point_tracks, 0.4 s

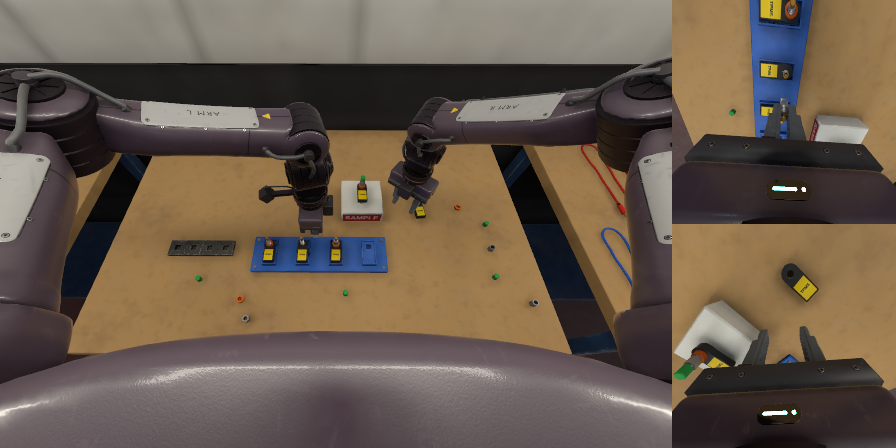R 190 -56 758, 0 50 86, 77 55 -32, 44. L -51 8 661, 0 50 87, 0 -87 50, 8. Base. Head 0 60. Camera 703, 0 -50 -86
0: (414.1, 174.7, 0.654)
1: (393.5, 197.0, 0.768)
2: (413.2, 209.1, 0.747)
10: (310.1, 197.5, 0.557)
11: (314.1, 221.2, 0.668)
12: (313.7, 231.3, 0.654)
base: (0.000, 0.000, 0.000)
head: (0.001, 1.039)

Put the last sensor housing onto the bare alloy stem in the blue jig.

0: (430.1, 174.5, 0.700)
1: (406.9, 201.2, 0.804)
2: (428.6, 201.2, 0.804)
10: (355.1, 198.3, 0.559)
11: (351.9, 223.2, 0.668)
12: (352.2, 230.3, 0.658)
head: (0.003, 1.038)
